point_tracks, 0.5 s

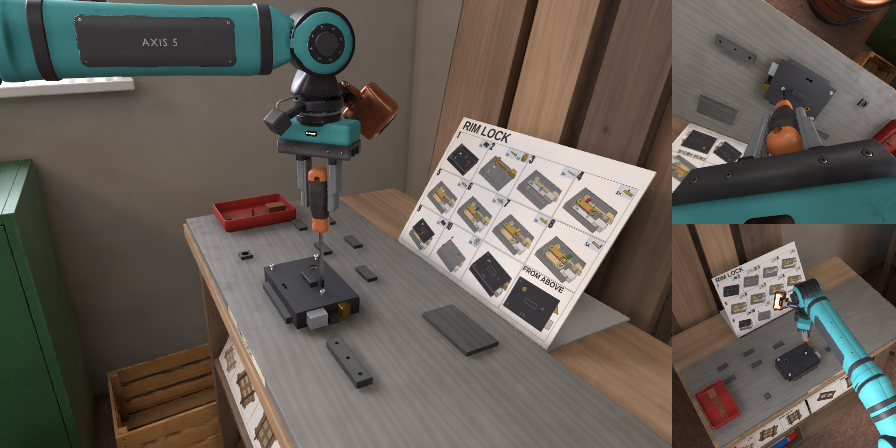R -24 -36 729, 0 91 40, -92 -16 36, 33. Camera 478, 0 -91 -41
0: (317.6, 119.3, 0.680)
1: (335.1, 201.6, 0.719)
2: (303.2, 196.7, 0.738)

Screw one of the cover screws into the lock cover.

0: (319.1, 119.4, 0.676)
1: (330.9, 196.0, 0.739)
2: (308.9, 203.1, 0.712)
